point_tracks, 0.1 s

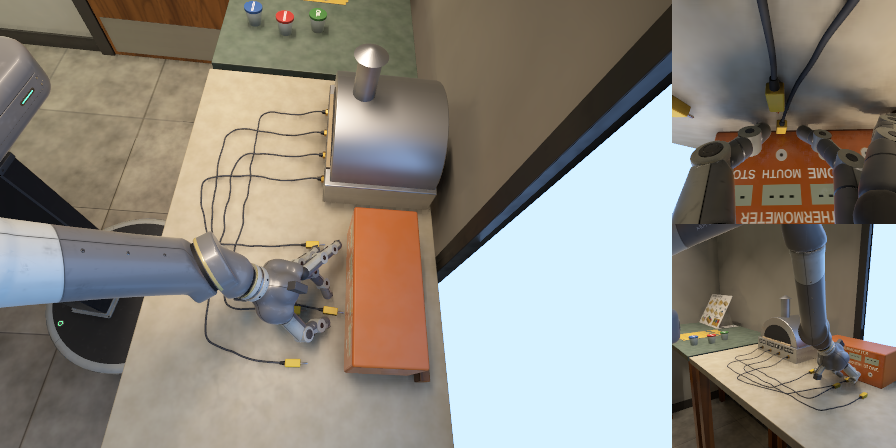R -27 168 715, 60 38 71, 9 -91 41, 34, tips 0 -30 176, 30 123 159, 0 27 178, -30 125 157. Camera 738, 9 -45 -89
0: (279.8, 291.3, 0.630)
1: (320.4, 319.2, 0.704)
2: (323.1, 292.4, 0.726)
3: (0.000, -0.030, 0.176)
4: (0.030, 0.123, 0.159)
5: (0.000, 0.027, 0.178)
6: (-0.030, 0.125, 0.157)

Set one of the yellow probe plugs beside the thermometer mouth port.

0: (280.0, 291.0, 0.633)
1: (320.3, 319.7, 0.705)
2: (323.1, 293.3, 0.728)
3: (0.000, -0.029, 0.177)
4: (0.030, 0.125, 0.154)
